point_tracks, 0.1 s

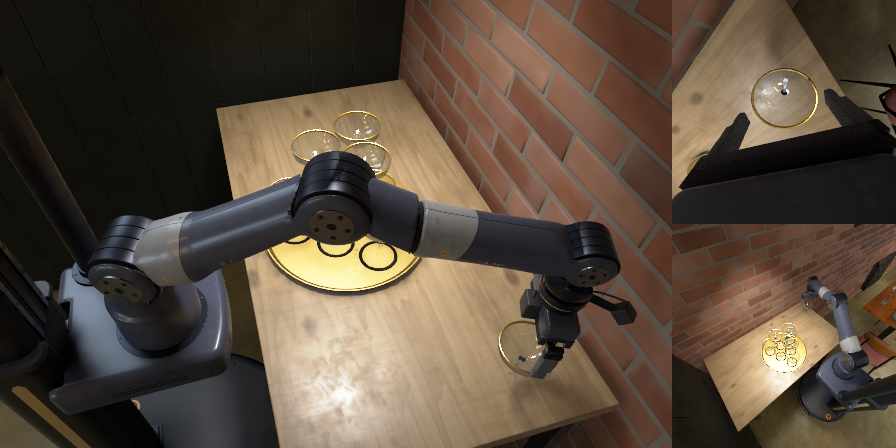R 328 189 821, 0 67 75, -15 74 -66, 110. Base. Camera 888, -1 -67 -74
0: (558.2, 296.8, 0.731)
1: (529.5, 304.0, 0.864)
2: (538.1, 373.9, 0.778)
base: (0.000, 0.000, 0.000)

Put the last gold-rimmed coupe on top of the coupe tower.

0: (557.3, 297.7, 0.733)
1: (528.8, 304.8, 0.866)
2: (537.3, 374.6, 0.780)
